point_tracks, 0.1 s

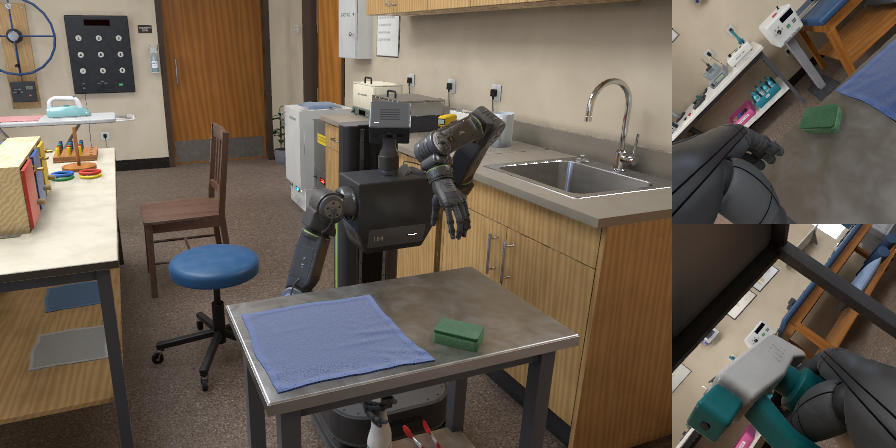R 149 462 1467, 86 -3 -52, -50 21 -84, 0, tips 14 39 102, 20 45 104, 3 25 84, -11 96 100, -26 94 82. L 259 11 1359, 0 95 32, -35 -30 89, 81, tips 13 10 103, 18 -89 104, 3 -90 105, -11 -90 102, -24 -88 86. Camera 1420, 0 -95 -32
0: (352.3, 395.6, 1.529)
1: (394.2, 399.5, 1.475)
2: (391.0, 403.2, 1.458)
3: (0.014, 0.039, 0.102)
4: (0.020, 0.045, 0.104)
5: (0.003, 0.025, 0.084)
6: (-0.011, 0.096, 0.100)
7: (-0.026, 0.094, 0.082)
10: (445.9, 178.9, 1.321)
11: (432.3, 221.4, 1.403)
12: (454.2, 234.1, 1.314)
13: (0.013, 0.010, 0.103)
14: (0.018, -0.089, 0.104)
15: (0.003, -0.090, 0.105)
16: (-0.011, -0.090, 0.102)
17: (-0.024, -0.088, 0.086)

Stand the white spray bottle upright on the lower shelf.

0: (353.6, 397.5, 1.524)
1: (395.7, 401.7, 1.470)
2: (392.5, 405.4, 1.454)
3: (0.016, 0.049, 0.097)
4: (0.018, 0.038, 0.101)
5: (0.003, 0.024, 0.084)
6: (-0.012, 0.096, 0.100)
7: (-0.025, 0.093, 0.081)
10: (445.9, 179.0, 1.321)
11: (432.3, 221.4, 1.403)
12: (454.2, 234.2, 1.314)
